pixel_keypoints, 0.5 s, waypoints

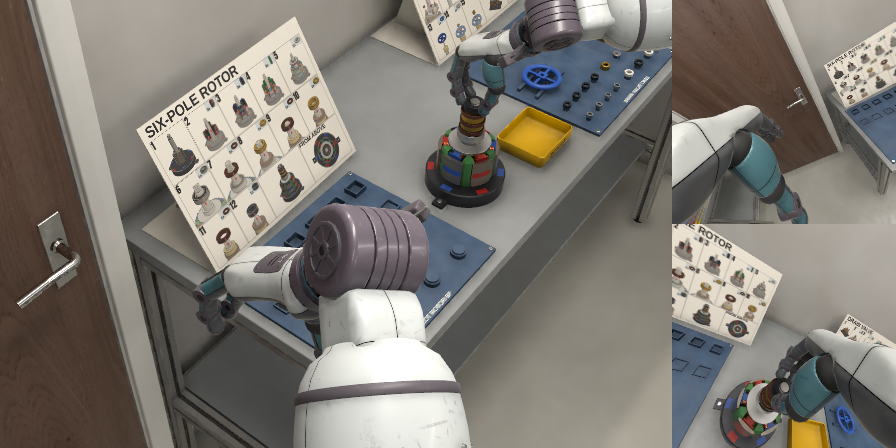R 255 -226 1685, -1 70 71, -62 -56 54, 27, tips 23 35 153, 35 82 154, 8 83 154. L -64 124 1003, 0 70 72, 86 37 -36, 119, tips 21 14 152, 30 -130 154, 6 -130 154. Camera 1242, 0 -70 -72

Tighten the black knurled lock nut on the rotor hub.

R645230501635320502640305500t499517495i498491497m500492497 L436558501495708501389629501m500500500
